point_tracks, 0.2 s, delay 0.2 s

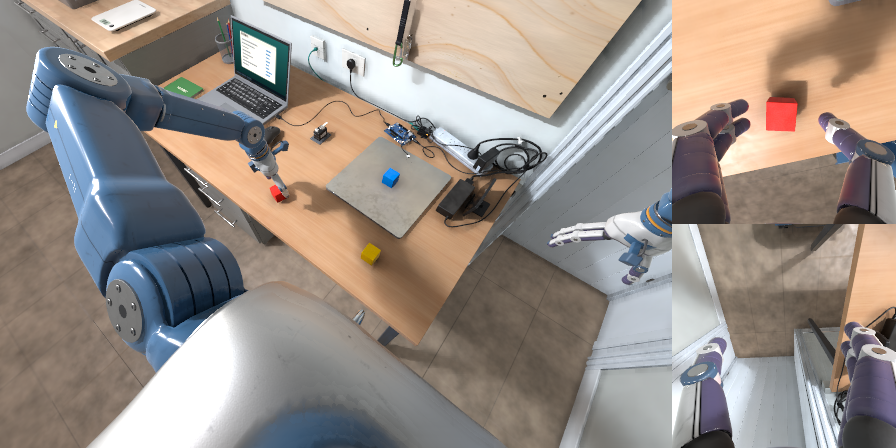R 548 73 603, 1 50 86, -77 -54 33, 126, tips 0 -75 146, 12 74 147, -12 74 147. L -182 -128 884, 15 42 89, 56 71 -43, 77, tips 0 48 146, 12 -47 147, -12 -46 147. Camera 767, -1 -50 -87
0: (643.0, 230.1, 0.499)
1: (628.5, 277.7, 0.579)
2: (555.5, 238.0, 0.627)
3: (0.000, -0.075, 0.146)
4: (0.012, 0.074, 0.147)
5: (-0.012, 0.074, 0.147)
10: (262.4, 158.3, 0.776)
11: (284.6, 192.4, 0.863)
12: (269.9, 172.4, 0.904)
13: (0.000, 0.048, 0.146)
14: (0.012, -0.047, 0.147)
15: (-0.012, -0.046, 0.147)

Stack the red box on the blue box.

0: (643.0, 230.1, 0.500)
1: (628.5, 277.7, 0.579)
2: (555.6, 238.0, 0.627)
10: (261.4, 160.9, 0.785)
11: (283.5, 194.5, 0.871)
12: (268.9, 174.5, 0.913)
15: (-0.012, -0.047, 0.147)
